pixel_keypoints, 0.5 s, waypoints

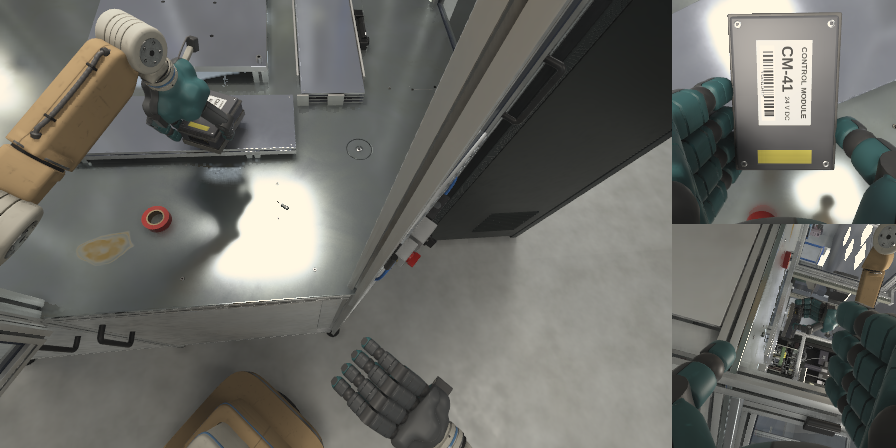R 49 273 631, -77 -57 29, -15 -29 -95, 95, tips 0 -62 181, 43 58 184, 14 58 184, -14 58 184, -43 58 184. L -315 -235 767, 1 18 98, 95 29 -6, 92, tips 0 61 180, 43 -57 184, 14 -57 184, -14 -57 184, -43 -57 184. Camera 745, 8 -41 -91

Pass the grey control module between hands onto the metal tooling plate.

R575776500526702504522714495i500500500m500500500r500500500l500500500 L307294527352334535309337510t500475498i500512500m500512500r500512500l500512500
